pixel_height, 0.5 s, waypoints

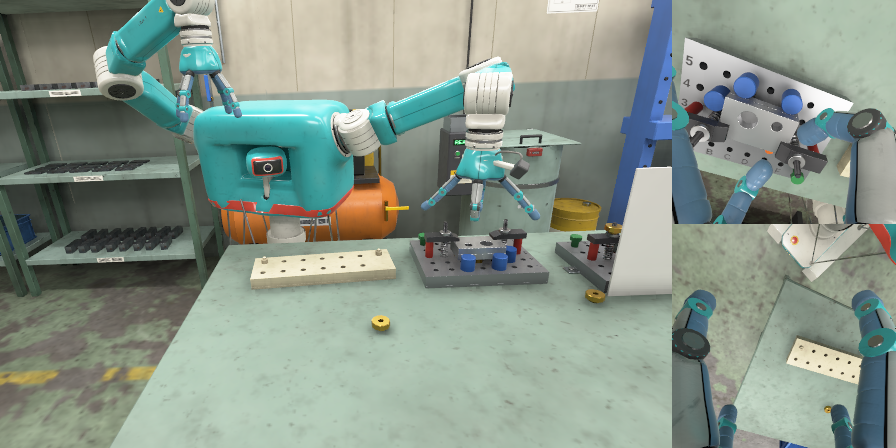R -271 75 863, 0 100 0, 93 0 -36, 126, tips 0 -73 123, 72 0 123, 0 72 123, -72 0 123. L 247 263 689, 0 100 1, -40 0 -92, 31, tips 0 23 111, 96 0 109, 0 -22 111, -94 0 111. Base. Camera 395, -1 36 93, 100 4 0

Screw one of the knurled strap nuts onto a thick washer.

R207111320 L419240126500434500499t500500500i500500500m500500500r497500497 B500500500
